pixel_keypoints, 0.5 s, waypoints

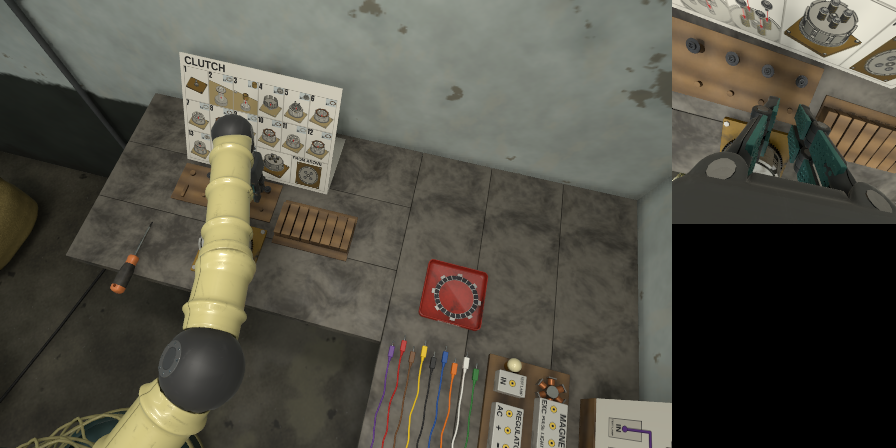R -214 -89 1107, -1 41 91, 97 23 -10, 24. Base. Camera 1071, 0 -40 -91

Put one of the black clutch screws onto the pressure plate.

R423407564423439558438445558 B500500500
